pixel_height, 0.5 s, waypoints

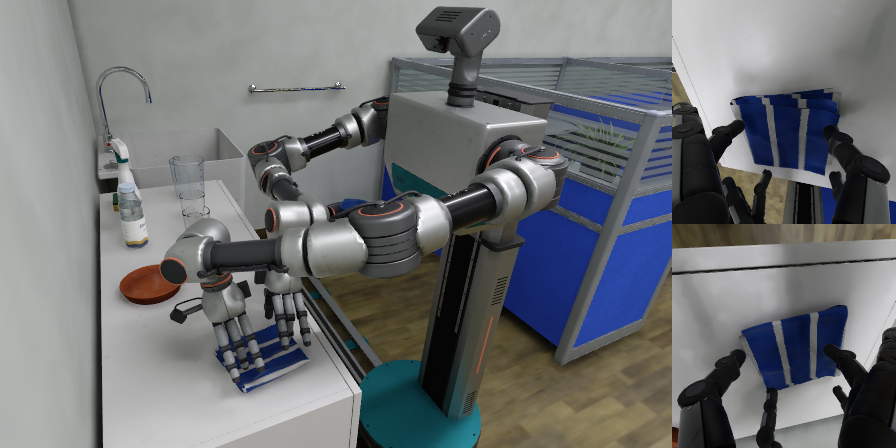R -98 615 716, -7 97 -21, 46 -16 -87, 91, tips 0 -55 145, 23 103 129, 0 54 147, -23 103 129. L -169 616 645, 21 97 -7, -41 16 90, 91, tips 0 56 145, 23 -98 133, 0 -53 147, -23 -102 129. Base. Camera 663, 2 46 89, 100 -5 0

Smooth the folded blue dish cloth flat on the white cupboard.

R277332022500500500501t500500500i500500500m500500500r500500500 L237354025500500500501t500500500i500496496m500500500r500500500
